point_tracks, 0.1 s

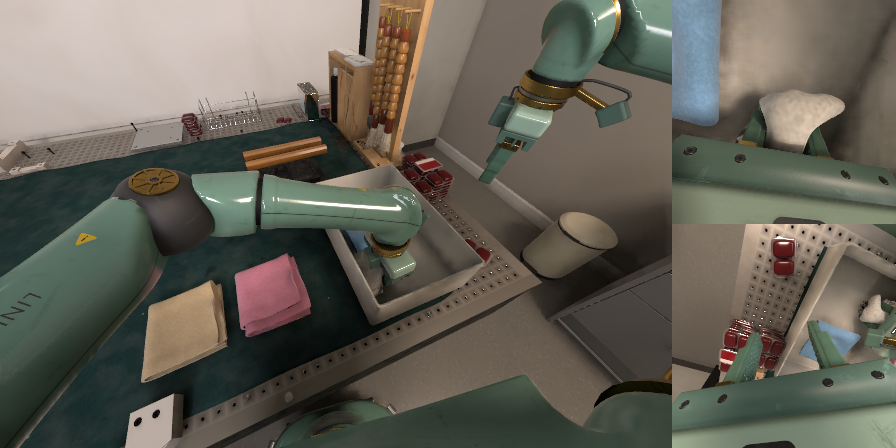R 296 -109 427, -1 61 80, -56 66 -51, 56. L 108 110 507, 9 61 79, 38 71 -59, 32. Base. Camera 1289, 0 -65 -76
0: (536.0, 100.2, 0.331)
1: (494.3, 155.8, 0.446)
2: (486.1, 176.9, 0.407)
10: (387.8, 242.7, 0.413)
11: (388.9, 281.3, 0.492)
12: (377.2, 262.2, 0.522)
base: (0.000, 0.000, 0.000)

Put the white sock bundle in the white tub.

10: (388.9, 242.4, 0.415)
11: (392.3, 287.0, 0.485)
12: (374.3, 257.5, 0.532)
base: (0.000, 0.000, -0.001)
